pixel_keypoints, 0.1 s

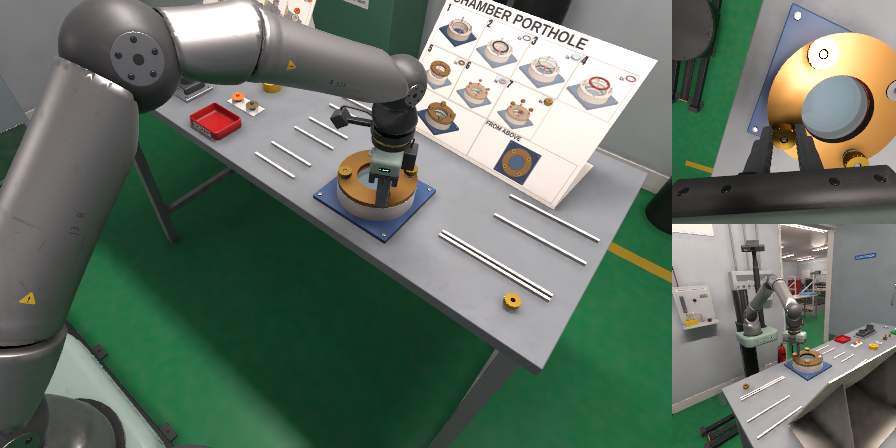R 85 -55 774, -2 65 76, 23 -74 64, 24. Base. Camera 621, 2 -65 -76

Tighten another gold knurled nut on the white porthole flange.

R553376501544463506548445495 B500500500
